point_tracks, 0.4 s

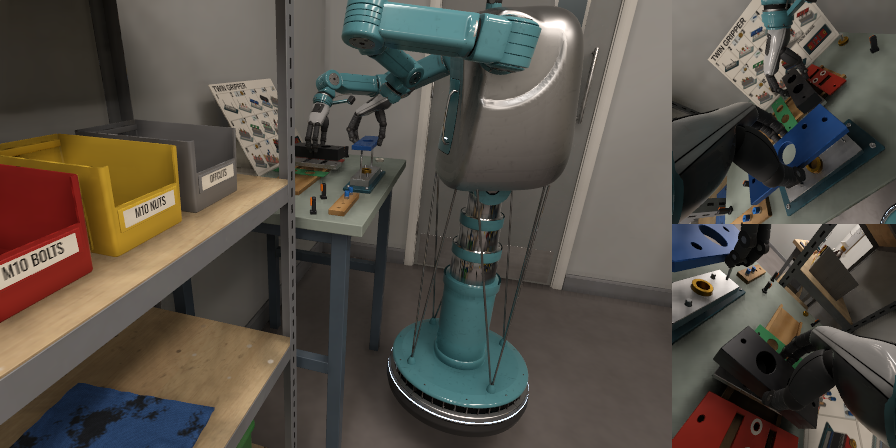R -60 -254 1382, -4 92 38, -40 34 -85, 51, tips 16 14 125, 24 79 125, 7 79 126. L 94 -245 1242, -1 94 35, 96 11 -26, 51, tips 15 -14 124, 21 -79 125, 4 -80 125. Base. Camera 1210, 3 -93 -37
0: (317.6, 108.0, 1.336)
1: (321.5, 143.7, 1.412)
2: (312.0, 147.6, 1.352)
3: (0.016, 0.014, 0.125)
4: (0.024, 0.079, 0.125)
5: (0.007, 0.079, 0.126)
10: (368.6, 97.4, 1.200)
11: (378.8, 140.5, 1.233)
12: (355.4, 139.1, 1.251)
13: (0.015, -0.014, 0.124)
14: (0.021, -0.079, 0.125)
15: (0.004, -0.080, 0.125)
base: (0.000, 0.000, 0.000)

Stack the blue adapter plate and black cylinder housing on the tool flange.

0: (317.8, 107.1, 1.335)
1: (320.6, 143.3, 1.405)
2: (313.1, 146.3, 1.357)
3: (0.016, 0.035, 0.121)
4: (0.023, 0.069, 0.124)
5: (0.006, 0.069, 0.123)
10: (368.5, 98.8, 1.201)
11: (376.2, 141.7, 1.235)
12: (357.7, 140.6, 1.250)
13: (0.016, -0.033, 0.121)
14: (0.020, -0.067, 0.124)
15: (0.004, -0.073, 0.124)
